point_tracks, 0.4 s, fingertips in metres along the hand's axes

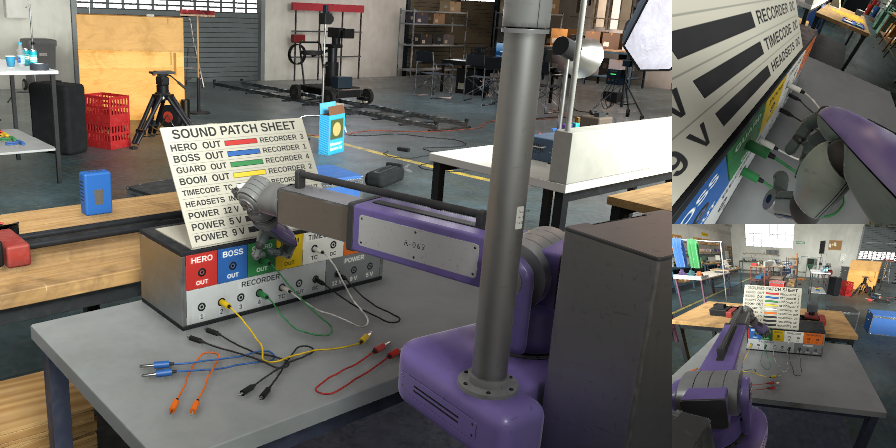R -165 85 1800, -33 83 46, 76 -6 65, 8, tips 17 28 104, 18 67 105, 6 36 85, -8 32 78, -18 32 70. Base. Camera 751, 4 -96 -28
0: (281.8, 217.0, 1.745)
1: (262.7, 258.4, 1.791)
2: (272.2, 257.4, 1.809)
3 thumb: (0.017, 0.028, 0.104)
4 index: (0.018, 0.067, 0.105)
5 middle: (0.006, 0.036, 0.085)
6 ring: (-0.008, 0.032, 0.078)
7 little: (-0.018, 0.032, 0.070)
base: (0.000, 0.000, 0.000)

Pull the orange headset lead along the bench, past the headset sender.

0: (275.3, 222.1, 1.700)
1: (252.5, 264.3, 1.739)
2: (260.7, 262.3, 1.762)
4 index: (0.017, 0.067, 0.105)
5 middle: (0.006, 0.036, 0.086)
6 ring: (-0.009, 0.032, 0.078)
7 little: (-0.017, 0.032, 0.071)
